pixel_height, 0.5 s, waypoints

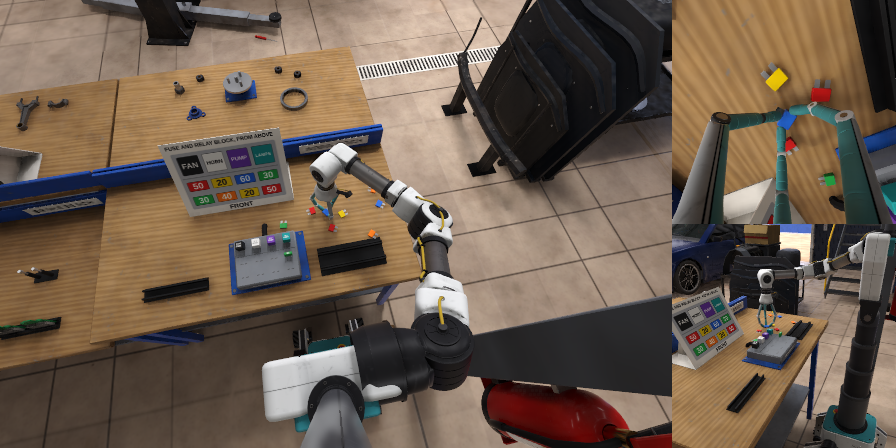R -38 1109 551, 0 100 0, -71 -1 -70, 20, tips 0 -11 195, 19 5 198, -18 5 198. Base. Camera 1132, 0 91 41, 100 0 0

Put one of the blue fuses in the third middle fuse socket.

R328208024500509500485t500501500i485497496m515496495 B500500500
